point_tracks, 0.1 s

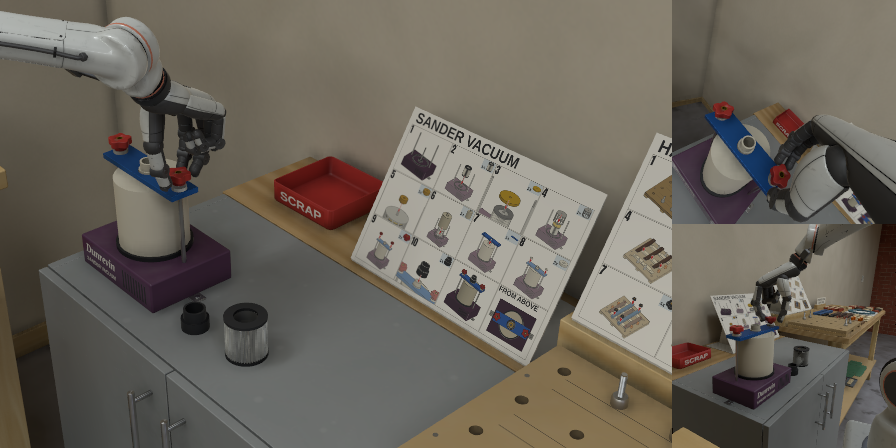R -259 -89 1841, -2 86 52, 51 -44 74, 40, tips 21 32 177, 34 92 178, 9 95 178, -14 57 94, -31 55 85. Base. Camera 1114, 1 -86 -51
0: (173.1, 102.6, 1.779)
1: (166.1, 176.5, 1.819)
2: (188.4, 161.9, 1.863)
3: (0.021, 0.032, 0.177)
4: (0.034, 0.092, 0.178)
5: (0.009, 0.095, 0.178)
6: (-0.014, 0.057, 0.094)
7: (-0.031, 0.055, 0.085)
base: (0.000, 0.000, 0.000)

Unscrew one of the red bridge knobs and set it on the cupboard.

0: (173.3, 102.7, 1.780)
1: (167.0, 176.1, 1.821)
2: (187.5, 162.7, 1.862)
4: (0.034, 0.085, 0.178)
5: (0.009, 0.090, 0.178)
7: (-0.030, 0.056, 0.084)
